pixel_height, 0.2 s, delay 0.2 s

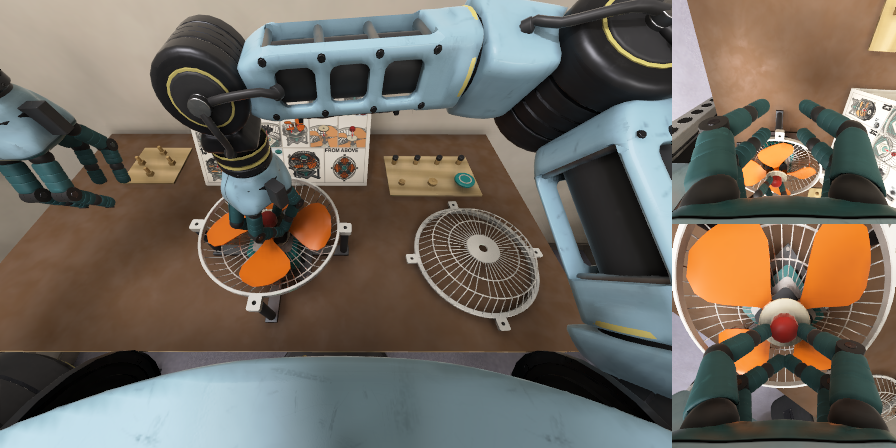R -101 312 201, 0 100 0, 64 0 77, 22, tips 18 -19 130, 19 19 131, -19 5 126, -19 -5 126. L -347 249 222, 0 100 0, -4 0 100, 30, tips 18 23 131, 19 -23 131, -19 -23 131, -19 23 131. Base. Head 0 57. Camera 445, 0 84 54, 100 0 0

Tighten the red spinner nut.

R262226133500618500485t500527487i499460475m500478485r500522485 L099187195500500500500t500500499i500500500m500500500r500500500 B500500500
